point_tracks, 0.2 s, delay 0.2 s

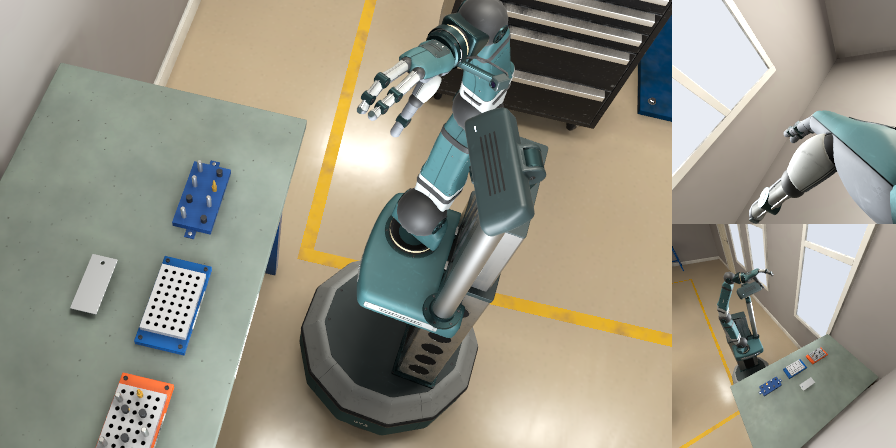R 69 -145 1057, -59 80 13, -36 -11 -93, 96, tips 15 -12 123, 21 106 124, 4 106 125. Base. Camera 2451, 10 -48 -87
0: (436.3, 48.0, 1.041)
1: (396.1, 128.5, 1.111)
2: (371.0, 108.7, 1.003)
3: (0.015, -0.012, 0.123)
4: (0.021, 0.106, 0.124)
5: (0.004, 0.106, 0.125)
base: (0.000, 0.000, 0.000)

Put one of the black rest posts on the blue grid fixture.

0: (378.9, 50.5, 1.063)
1: (338.4, 121.5, 1.145)
2: (298.4, 97.9, 1.045)
